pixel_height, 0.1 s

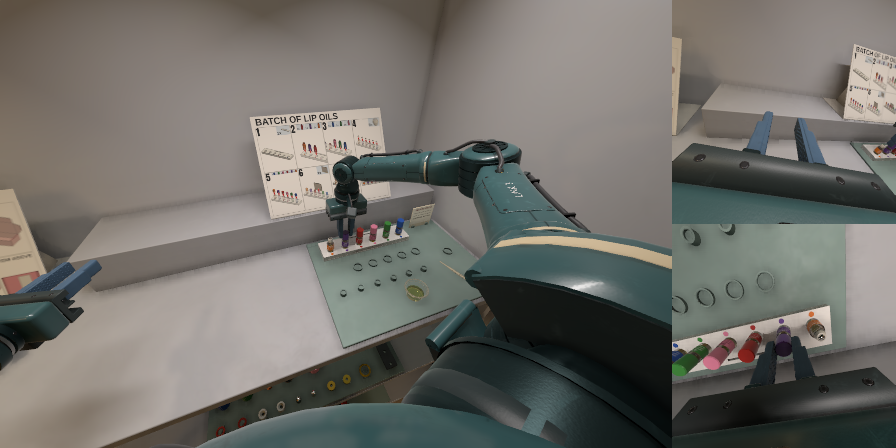R 29 450 539, 0 100 0, -94 0 -33, 21. L -435 292 251, -12 14 98, 99 0 13, 32. Base. Head -37 38. Camera 536, 0 61 79, 100 0 0

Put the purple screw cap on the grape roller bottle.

R345233081500560500491 L077269244500500500500 E501500
